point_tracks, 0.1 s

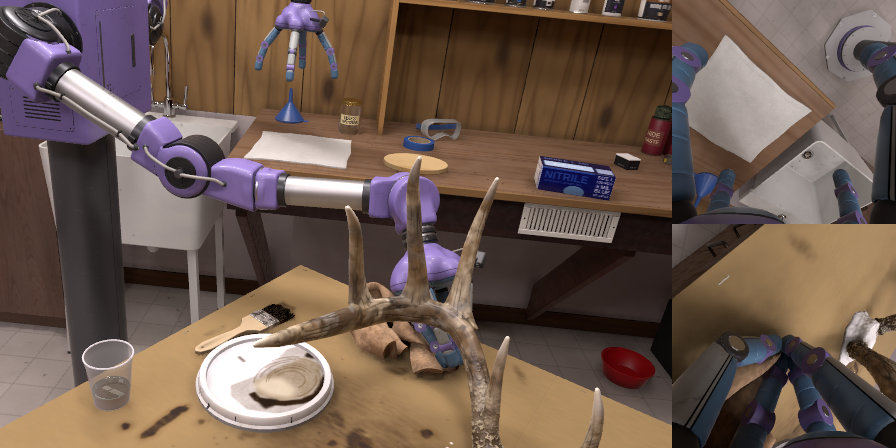R 185 209 946, 22 95 -24, -41 -14 -90, 9, tips 0 -16 180, 10 -2 183, 4 12 184, -8 5 183. L -113 -445 1676, -9 91 41, -10 40 -91, 195, tips 0 110 179, 110 0 179, 0 -110 179, -110 0 179. Camera 583, 9 -91 -41
0: (430.0, 280.4, 0.976)
1: (450.9, 351.6, 0.959)
2: (446.8, 352.6, 0.934)
3: (0.000, -0.016, 0.180)
4: (0.010, -0.002, 0.183)
5: (0.004, 0.012, 0.184)
6: (-0.008, 0.005, 0.183)
10: (298.3, 24.4, 1.627)
11: (289.2, 74.3, 1.578)
12: (301.1, 62.6, 1.774)
13: (0.000, 0.110, 0.179)
14: (0.110, 0.000, 0.179)
15: (0.000, -0.110, 0.179)
16: (-0.110, 0.000, 0.179)

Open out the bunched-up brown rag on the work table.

0: (429.5, 281.9, 0.977)
1: (449.6, 353.2, 0.957)
2: (446.7, 354.0, 0.939)
3: (0.000, 0.015, 0.159)
4: (-0.034, -0.001, 0.145)
5: (0.000, -0.040, 0.146)
6: (0.038, 0.000, 0.146)
10: (298.4, 24.4, 1.627)
11: (289.3, 74.4, 1.578)
12: (301.3, 62.7, 1.774)
